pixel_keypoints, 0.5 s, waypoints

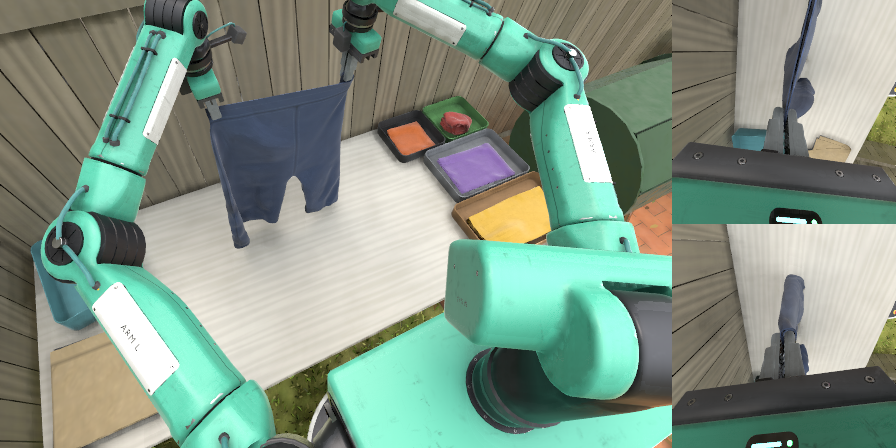R 25 -349 829, -15 46 87, 59 75 -30, 3. L -255 -236 752, -3 41 91, 44 83 -35, 3. Base. Camera 1067, 2 -53 -85

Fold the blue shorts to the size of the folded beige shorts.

R520196551508260546511268549 L370253558386321554384313550 B500500500
